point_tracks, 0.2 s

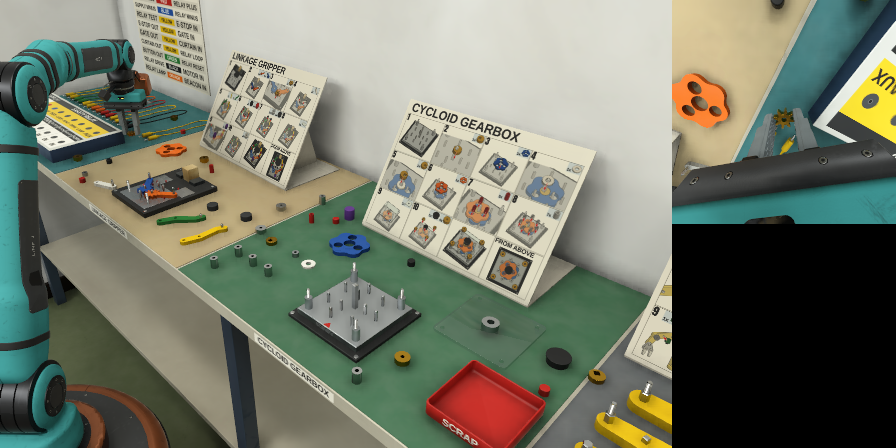R -616 -283 1685, 1 87 50, -100 -2 6, 26. Base. Camera 1498, 0 -87 -50
0: (122.1, 89.5, 1.625)
1: (137.5, 128.9, 1.683)
2: (122.6, 128.7, 1.686)
base: (0.000, 0.000, 0.000)

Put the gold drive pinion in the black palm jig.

0: (121.4, 85.5, 1.612)
1: (132.6, 125.3, 1.672)
2: (126.1, 125.2, 1.673)
